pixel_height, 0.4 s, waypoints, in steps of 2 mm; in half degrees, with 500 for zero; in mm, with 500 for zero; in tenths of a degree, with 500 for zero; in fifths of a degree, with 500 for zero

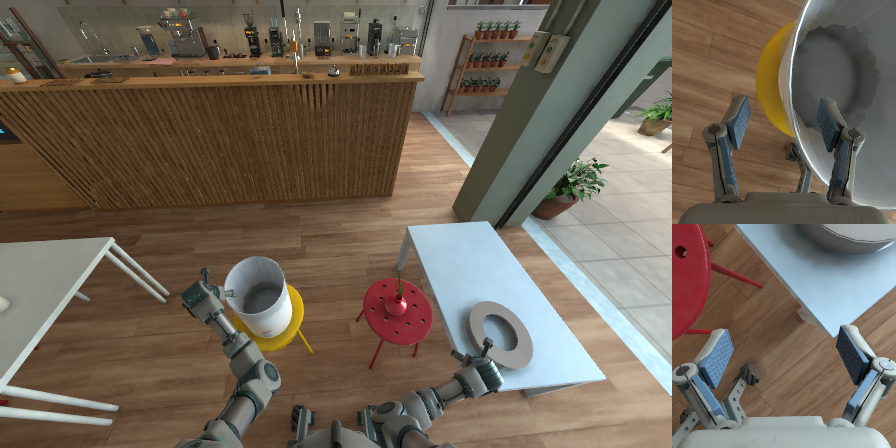R 499 991 230, 26 90 35, 82 -1 -57, 96. L -444 861 423, -8 91 41, 94 -7 35, 66. Base. Head 0 46. Camera 1599, 0 72 69, 100 0 0

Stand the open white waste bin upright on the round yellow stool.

R467361304500500500500 L213307394499500500500 B500500500
